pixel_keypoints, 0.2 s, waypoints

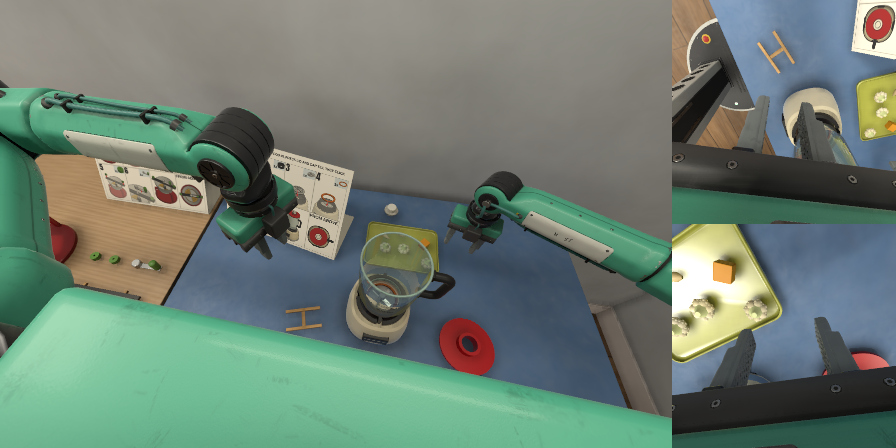R 342 55 721, 0 58 81, 89 38 -27, 57. L -112 37 466, 2 58 82, 60 -66 46, 28. Base. Head 12 54. Camera 1569, 0 -58 -82

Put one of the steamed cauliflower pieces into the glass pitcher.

R628496527598523527624542521 L419464500 B500500500 E501500
